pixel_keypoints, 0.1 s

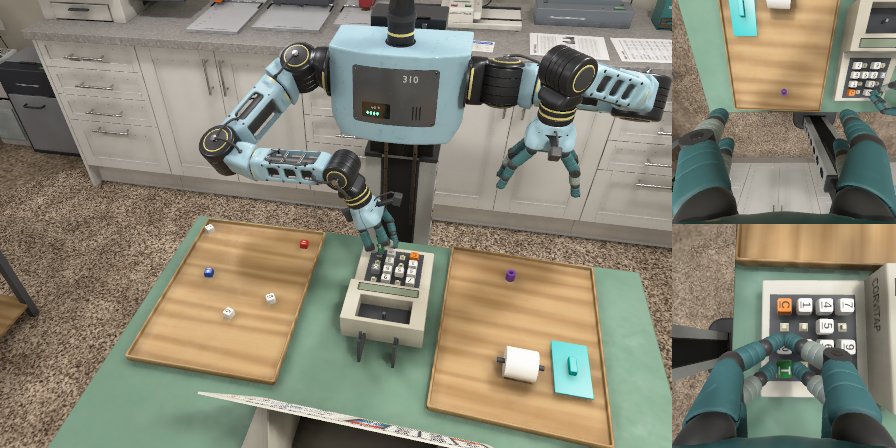R 117 46 1221, 47 72 50, -21 65 -73, 0, tips 19 -6 129, 19 5 130, -19 15 131, -19 -15 131. L 381 -81 998, 4 75 66, -97 -13 20, 112, tips 19 66 131, 19 -66 131, -19 -66 131, -19 66 131. Base. Camera 909, -4 -75 -66

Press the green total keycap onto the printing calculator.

R526471501t500506497i500489495m500486494r500514494 L714352500 B500500500
